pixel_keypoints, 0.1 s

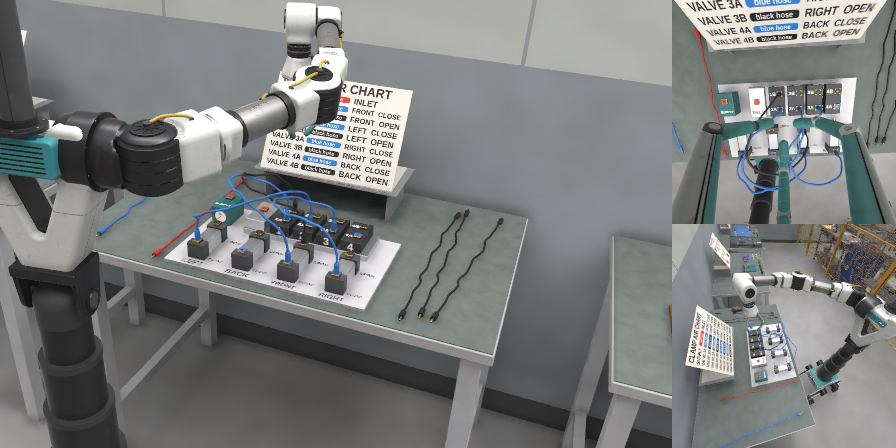R -102 -243 1754, -5 88 48, 60 41 -69, 33, tips 0 -24 199, 19 11 198, -20 11 198. Base. Camera 1803, 5 -87 -48

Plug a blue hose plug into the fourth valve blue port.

R443281494438342497446354491t500499501i502502501m498501501 B500500500
